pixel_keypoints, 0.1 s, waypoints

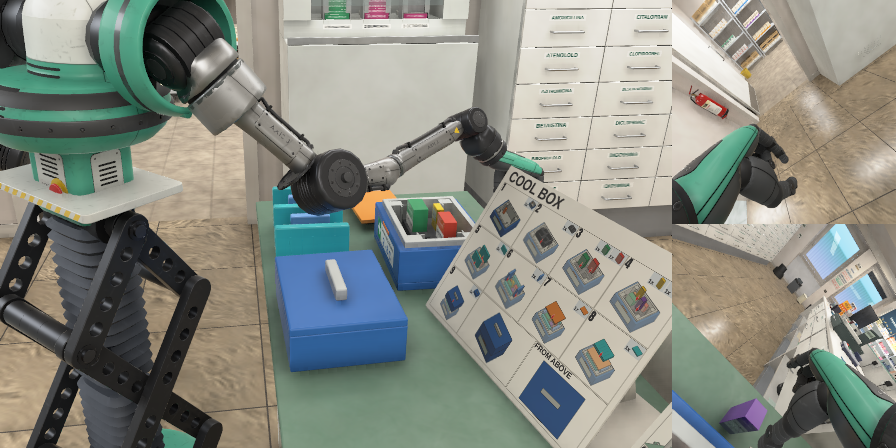R 368 -28 1253, 18 94 28, 95 -24 21, 72, tips 15 -12 123, 15 105 124, 6 43 75, -10 40 67, -21 39 60. L -625 -267 1686, -1 91 41, 17 40 -90, 11, tips 16 -28 124, 15 -66 126, 6 -43 74, -10 -40 66, -21 -40 60. Base. Camera 630, 1 -91 -41

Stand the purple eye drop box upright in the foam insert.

R687406474658493493699492484t500500500i501500500m500501500l500500500 L260283500266353498268347502t500500500i500500500m500500500r500500500l500500500 B500500500
